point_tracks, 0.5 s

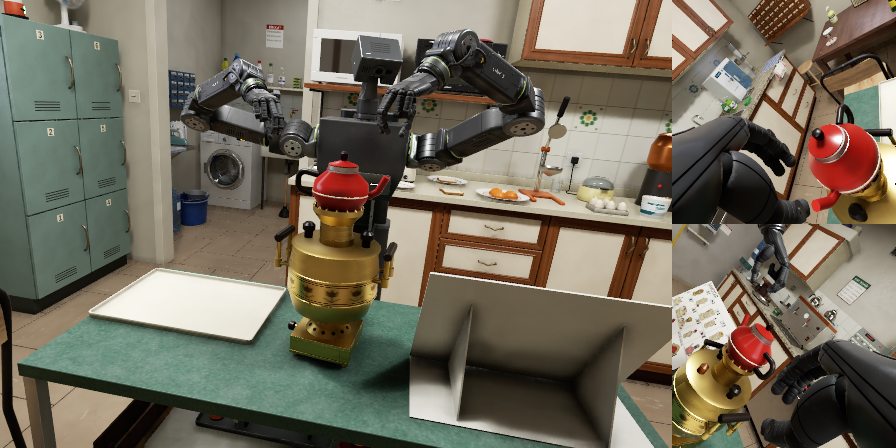R -148 -214 978, 12 99 -5, 51 -10 -85, 22, tips 12 22 104, 20 57 105, 5 57 105, -8 34 55, -18 32 50. L 113 -182 807, -20 96 21, 82 5 56, 30, tips 13 -18 104, 20 -61 105, 6 -61 105, -8 -34 55, -18 -33 50. Base. Camera 532, 8 -95 -29
0: (266.1, 82.0, 0.984)
1: (268.5, 134.3, 0.996)
2: (275.4, 129.1, 0.960)
3: (0.012, 0.022, 0.104)
4: (0.020, 0.057, 0.105)
5: (0.005, 0.057, 0.105)
6: (-0.008, 0.034, 0.055)
7: (-0.018, 0.032, 0.050)
10: (407.8, 65.0, 0.781)
11: (402.7, 131.5, 0.821)
12: (383.4, 127.0, 0.792)
13: (0.013, -0.018, 0.104)
14: (0.020, -0.061, 0.105)
15: (0.006, -0.061, 0.105)
16: (-0.008, -0.034, 0.055)
17: (-0.018, -0.033, 0.050)
base: (0.000, 0.000, 0.000)

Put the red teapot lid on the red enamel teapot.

0: (265.5, 82.9, 0.985)
1: (267.8, 135.2, 0.998)
2: (274.7, 130.2, 0.963)
6: (-0.008, 0.034, 0.054)
7: (-0.018, 0.033, 0.050)
10: (479.8, 91.1, 0.827)
11: (464.9, 152.6, 0.854)
12: (452.5, 145.1, 0.820)
